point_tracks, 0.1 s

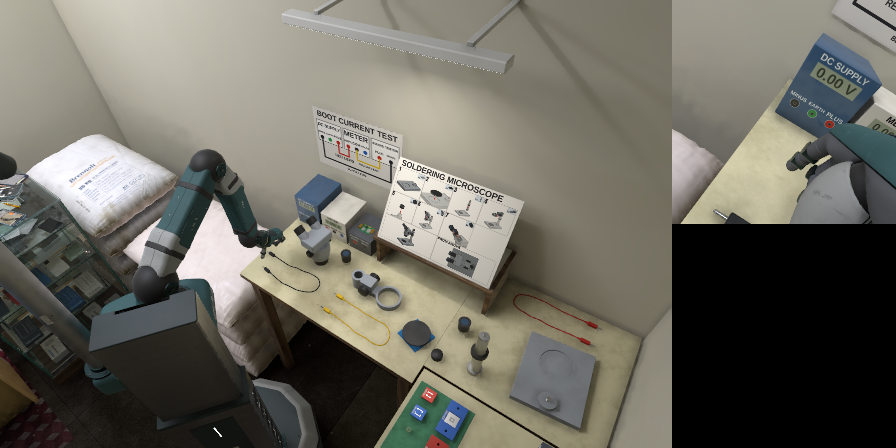R -247 91 1722, -7 58 81, 66 -58 47, 69, tips 15 -10 124, 16 104 124, 6 43 75. Base. Camera 2156, -9 -69 -72
0: (271.1, 228.6, 1.625)
1: (264.2, 252.9, 1.701)
2: (280.7, 239.3, 1.743)
3: (0.015, -0.010, 0.124)
4: (0.016, 0.104, 0.124)
5: (0.006, 0.043, 0.075)
base: (0.000, 0.000, 0.000)

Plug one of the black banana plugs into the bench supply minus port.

0: (271.0, 228.6, 1.625)
1: (265.4, 251.9, 1.704)
2: (279.6, 240.2, 1.740)
3: (0.015, 0.003, 0.125)
4: (0.015, 0.090, 0.125)
5: (0.006, 0.043, 0.074)
